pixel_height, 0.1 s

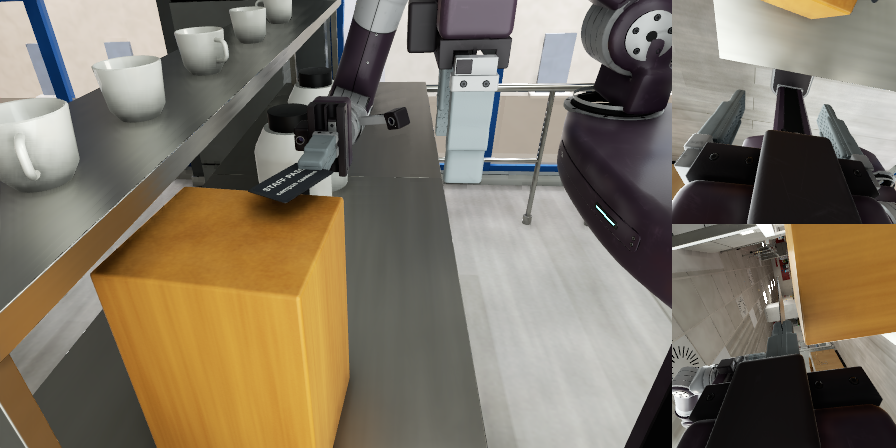R -36 221 501, -21 0 -98, 0 100 0, 0. L 100 153 386, 0 100 0, 12 0 99, 94. Camera 546, -2 52 86, 100 4 0

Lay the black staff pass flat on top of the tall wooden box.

R311169320500500500501 L455141393
